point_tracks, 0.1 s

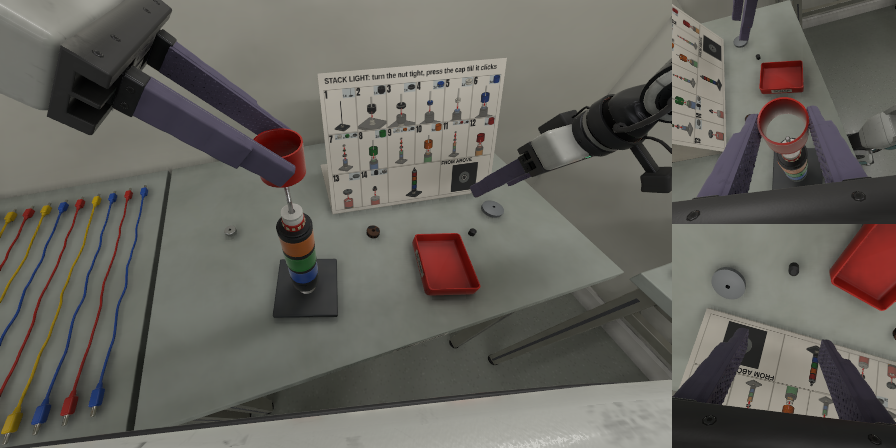R 311 -78 500, -17 24 96, -93 29 -24, 75. L -58 -73 257, 70 36 62, 14 78 -61, 49. Base. Head -5 52. Camera 485, 0 -61 -79
0: (556.0, 151.7, 0.385)
1: (513.2, 176.7, 0.511)
2: (475.2, 189.2, 0.488)
10: (134.4, 60.3, 0.182)
11: (276.6, 173.1, 0.235)
12: (276.5, 130.7, 0.278)
base: (0.000, 0.000, 0.000)
head: (-0.089, 0.909)

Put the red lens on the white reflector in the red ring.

0: (558.2, 155.4, 0.410)
1: (520.4, 179.2, 0.535)
2: (481.4, 188.2, 0.517)
10: (155.4, 98.2, 0.204)
11: (281.3, 192.8, 0.258)
12: (280.7, 152.3, 0.298)
head: (-0.087, 0.909)
